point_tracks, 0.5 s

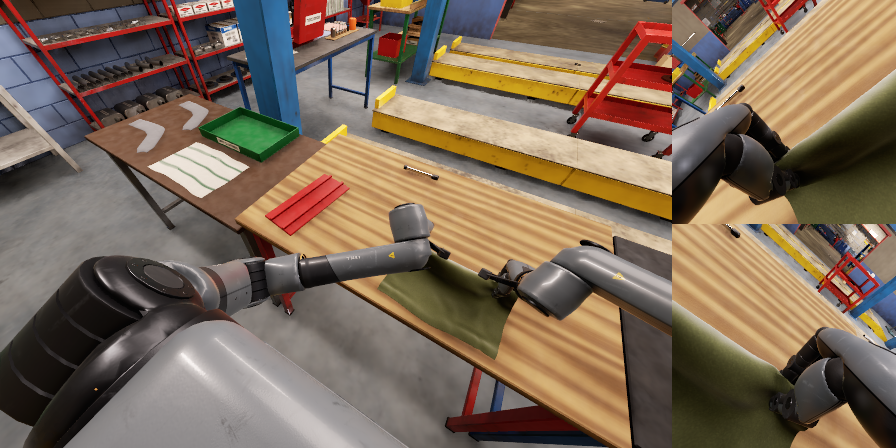R 407 163 615, 1 64 77, 59 -62 51, 2, tips 17 33 124, 24 51 125, 6 51 125, -13 48 121. L 225 64 700, 0 64 77, -59 62 -51, 1, tips 17 -32 124, 24 -50 125, 6 -48 124, -14 -43 57. Base. Camera 621, 0 -65 -76
0: (525.2, 263.6, 0.523)
1: (496.2, 291.5, 0.610)
2: (498.5, 284.9, 0.621)
3: (0.017, 0.033, 0.124)
4: (0.024, 0.051, 0.125)
5: (0.006, 0.051, 0.125)
6: (-0.013, 0.048, 0.121)
10: (425.7, 217.8, 0.608)
11: (412.4, 248.0, 0.694)
12: (415.6, 243.0, 0.705)
13: (0.017, -0.032, 0.124)
14: (0.024, -0.050, 0.125)
15: (0.006, -0.048, 0.124)
16: (-0.014, -0.043, 0.057)
base: (0.000, 0.000, 0.000)

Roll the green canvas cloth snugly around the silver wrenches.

0: (531.7, 249.5, 0.529)
1: (502.2, 278.9, 0.616)
2: (504.2, 272.9, 0.627)
3: (0.021, 0.064, 0.110)
4: (0.022, 0.030, 0.115)
5: (0.006, 0.041, 0.119)
10: (432.0, 206.1, 0.613)
11: (418.4, 237.3, 0.700)
12: (421.3, 232.8, 0.710)
13: (0.020, -0.064, 0.110)
14: (0.023, -0.032, 0.117)
15: (0.006, -0.034, 0.116)
16: (-0.013, -0.043, 0.057)
